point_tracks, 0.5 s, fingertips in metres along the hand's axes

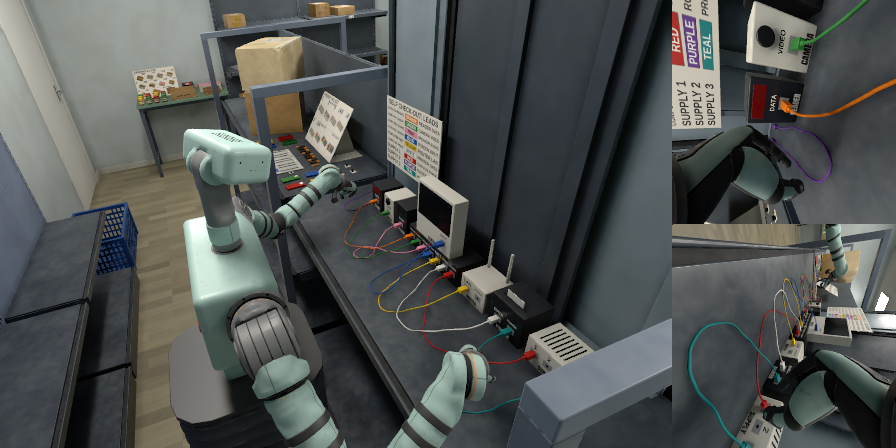R 328 317 889, 73 51 45, -16 -52 84, 14, tips 12 20 105, 13 58 105, 5 36 62. L 44 -115 1704, -16 42 89, -93 24 -28, 10, tips 13 -23 105, 13 -55 105, 5 -36 63. Base. Camera 882, -7 -84 -53
0: (453.2, 348.4, 0.835)
1: (490.2, 375.7, 0.875)
2: (482.8, 362.8, 0.904)
3 thumb: (0.012, 0.020, 0.105)
4 index: (0.013, 0.058, 0.105)
5 middle: (0.005, 0.036, 0.062)
10: (351.2, 180.5, 1.597)
11: (342.2, 196.1, 1.700)
12: (348.8, 194.5, 1.709)
13 thumb: (0.013, -0.023, 0.105)
14 index: (0.013, -0.055, 0.105)
15 middle: (0.005, -0.036, 0.063)
base: (0.000, 0.000, 0.000)

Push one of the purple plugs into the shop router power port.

0: (453.2, 348.5, 0.835)
1: (490.2, 375.8, 0.875)
2: (482.7, 362.8, 0.904)
10: (350.0, 187.8, 1.626)
11: (341.5, 202.7, 1.729)
12: (348.1, 201.1, 1.737)
14 index: (0.013, -0.056, 0.106)
15 middle: (0.005, -0.037, 0.062)
